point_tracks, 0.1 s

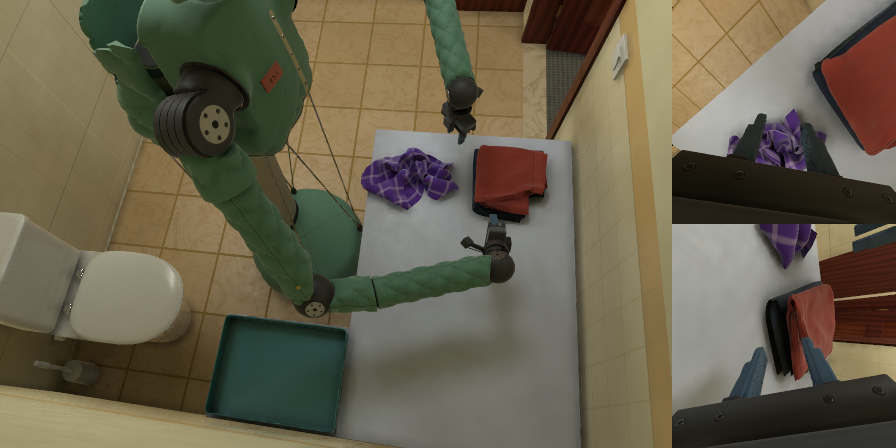R 472 4 1536, 18 -54 83, -2 -84 -54, 45. L 383 -285 1622, 13 41 90, 51 75 -41, 44. Base. Camera 1547, -11 -38 -92
0: (494.1, 247.1, 1.437)
1: (489.3, 233.2, 1.554)
2: (492.5, 215.2, 1.519)
10: (458.3, 111.0, 1.514)
11: (461.2, 140.6, 1.609)
12: (448.9, 127.0, 1.635)
base: (0.000, 0.000, 0.000)

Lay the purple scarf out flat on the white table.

10: (458.1, 116.2, 1.520)
11: (458.9, 145.3, 1.617)
12: (449.5, 130.5, 1.642)
